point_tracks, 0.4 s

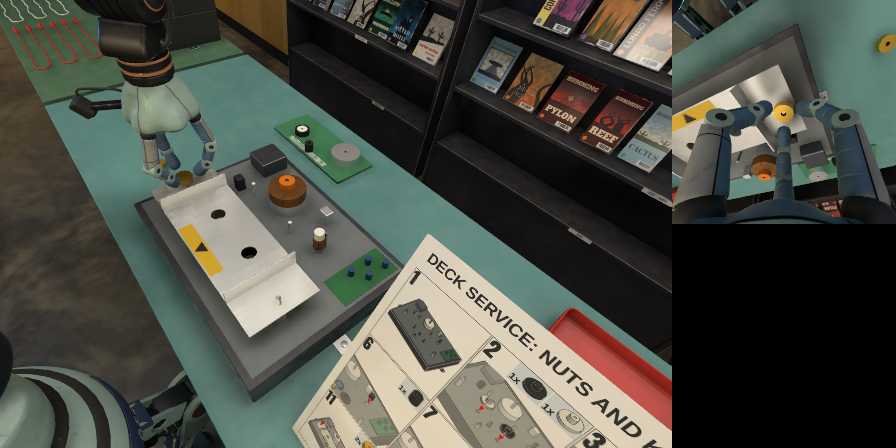R -240 -85 555, -6 66 75, 25 -71 65, 31, tips 0 -24 147, 21 12 147, -20 12 147. Base. Camera 1295, 6 -66 -75
0: (156.7, 96.6, 0.466)
1: (171.4, 178.6, 0.538)
2: (189.1, 158.3, 0.572)
3: (0.000, -0.024, 0.147)
4: (0.021, 0.012, 0.147)
5: (-0.020, 0.012, 0.147)
base: (0.000, 0.000, 0.000)

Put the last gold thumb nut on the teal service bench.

0: (157.7, 99.4, 0.469)
1: (167.1, 178.5, 0.544)
2: (194.5, 162.2, 0.573)
3: (0.000, -0.023, 0.147)
5: (-0.020, 0.012, 0.146)
